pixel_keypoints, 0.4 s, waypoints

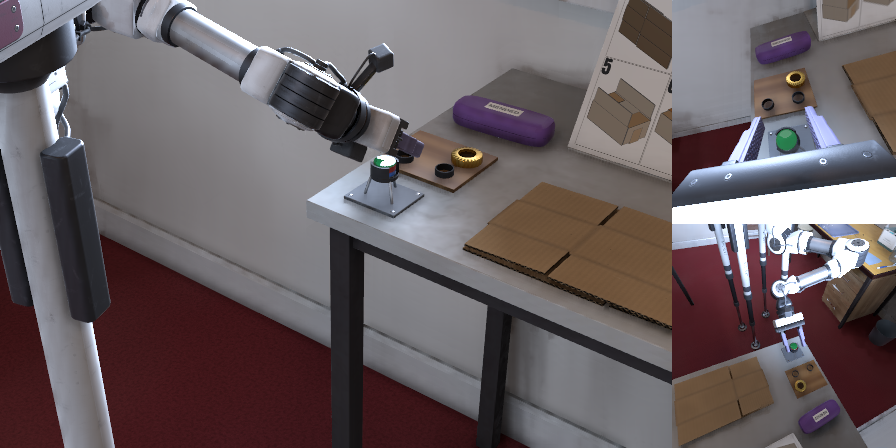R 77 -111 1479, 51 16 85, 78 34 -53, 58. Base. Camera 785, -1 -84 -54

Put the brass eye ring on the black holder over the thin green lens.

R576264532573339524620364525 B500500500
